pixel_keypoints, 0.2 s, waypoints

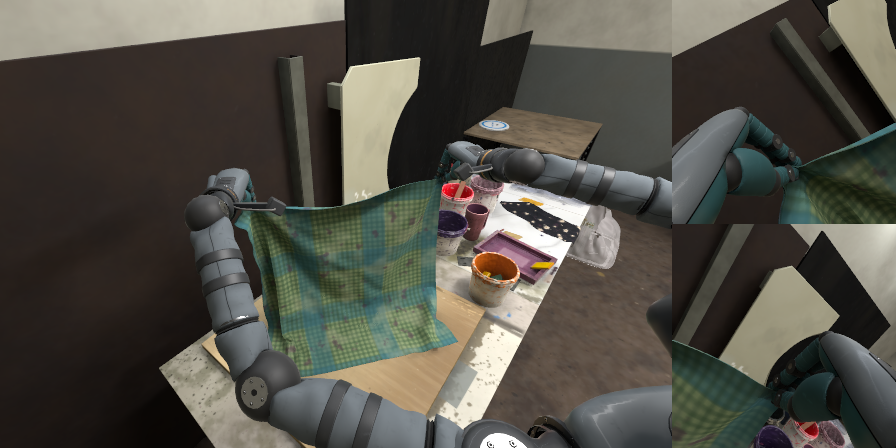R 253 -113 785, -20 41 89, -24 -90 36, 0, tips 15 42 125, 24 47 125, 5 47 125, -10 43 56, -22 42 51. L -192 -48 716, -2 33 94, 8 94 -33, 0, tips 16 -41 125, 25 -49 125, 8 -50 126, -10 -43 56, -22 -42 51. Camera 803, -3 -81 -58

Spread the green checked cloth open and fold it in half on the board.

R622404566597448559595438558t502519493i497492496m500492496r500500500l501499501 L403449573415486564415474563t501479492i496508497m497509495r500500500l501500500
